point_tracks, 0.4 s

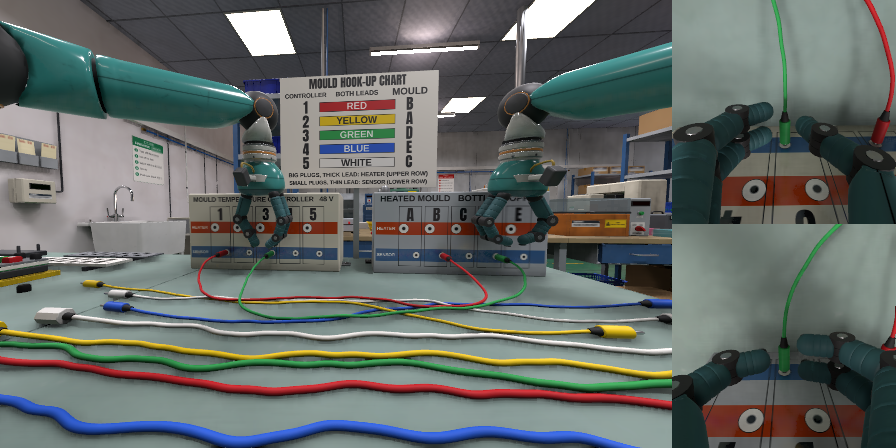R 317 38 403, 1 99 12, -100 0 4, 19, tips 0 -19 130, 12 17 131, -12 18 131. L -142 30 441, 0 99 13, -99 -2 15, 19, tips 0 18 146, 12 -17 146, -12 -17 147. Base. Camera 127, 0 -100 -5
0: (516.9, 176.4, 0.389)
1: (522.6, 244.2, 0.402)
2: (500.0, 244.2, 0.404)
3: (0.000, -0.019, 0.130)
4: (0.012, 0.017, 0.131)
5: (-0.012, 0.018, 0.131)
10: (259.8, 176.3, 0.425)
11: (253.5, 238.2, 0.444)
12: (271.9, 238.7, 0.438)
13: (0.000, 0.018, 0.146)
14: (0.012, -0.017, 0.146)
15: (-0.012, -0.017, 0.147)
base: (0.000, 0.000, 0.000)

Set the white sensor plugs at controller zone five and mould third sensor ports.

0: (525.7, 165.2, 0.369)
1: (531.5, 237.0, 0.382)
2: (507.6, 237.0, 0.384)
4: (0.012, 0.018, 0.130)
10: (255.1, 169.5, 0.404)
11: (248.6, 234.7, 0.423)
12: (268.0, 235.2, 0.417)
13: (0.000, 0.018, 0.145)
